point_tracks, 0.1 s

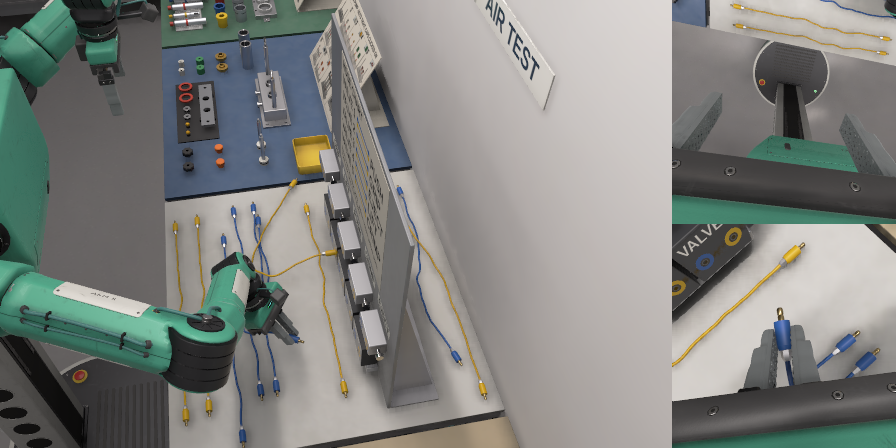R -102 248 1426, 53 70 48, -37 70 -61, 13. L -413 -256 1215, 0 65 76, 19 74 -64, 110. Base. Camera 1355, 0 -65 -76
0: (257.4, 300.1, 1.368)
1: (292.2, 328.7, 1.436)
2: (286.0, 340.8, 1.416)
10: (99.4, 32.4, 1.124)
11: (115.9, 109.7, 1.173)
12: (117.5, 67.9, 1.257)
base: (0.000, 0.000, 0.000)

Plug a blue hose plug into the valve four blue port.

0: (257.3, 295.2, 1.379)
1: (291.6, 322.1, 1.450)
2: (289.3, 329.5, 1.437)
10: (99.4, 32.4, 1.124)
11: (115.8, 109.6, 1.173)
12: (117.5, 67.9, 1.257)
